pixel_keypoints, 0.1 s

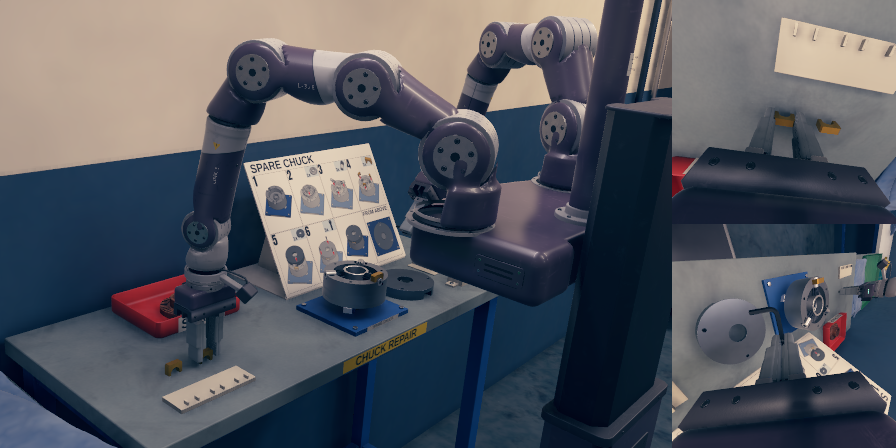R 159 11 1559, -52 80 -29, -42 -54 -73, 5. L -226 216 1228, -7 95 30, -67 18 -72, 27. Base. Camera 616, 7 -95 -30

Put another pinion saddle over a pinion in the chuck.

R597442500573509498570502501 L370585499359686501378675497
